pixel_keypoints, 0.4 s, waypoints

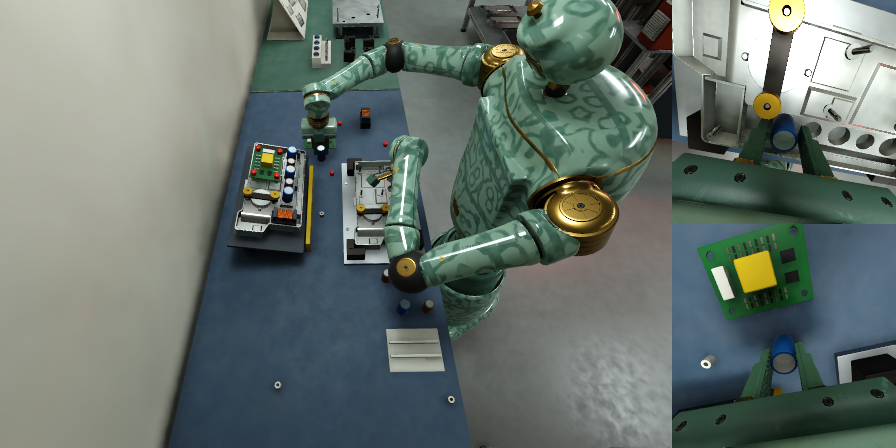R -52 -257 1098, 2 55 84, 100 -1 -2, 29. L 178 -58 932, 2 55 84, -1 -84 55, 37. Base. Camera 819, -1 -55 -84

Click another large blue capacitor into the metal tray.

R482341487478384488489384489 L566424482 B500500500
